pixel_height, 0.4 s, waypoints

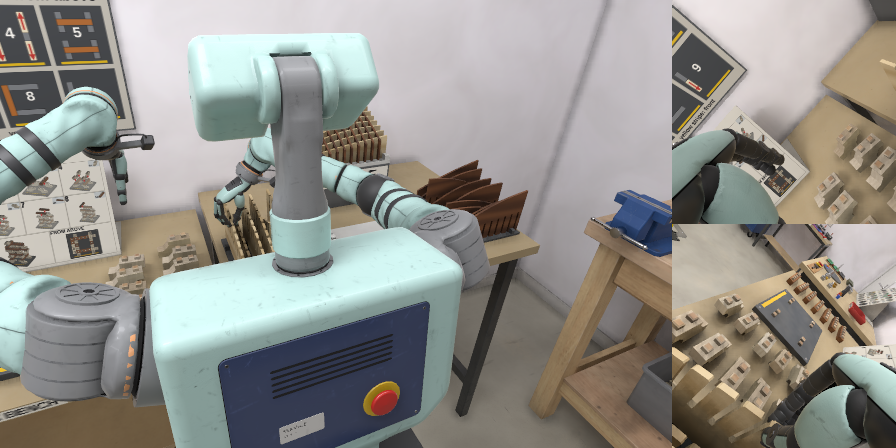R -229 540 874, 0 100 0, -92 1 -40, 0, tips 12 33 104, 14 46 104, 4 46 105. L -408 396 753, 0 100 0, 40 0 -92, 81, tips 13 10 103, 18 -89 104, 3 -89 105. Base. Camera 658, 2 52 85, 100 -4 0

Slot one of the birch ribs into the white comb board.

R231218129499500501501t505527487i503484493m500490495 L122188263500500500500 B500500500
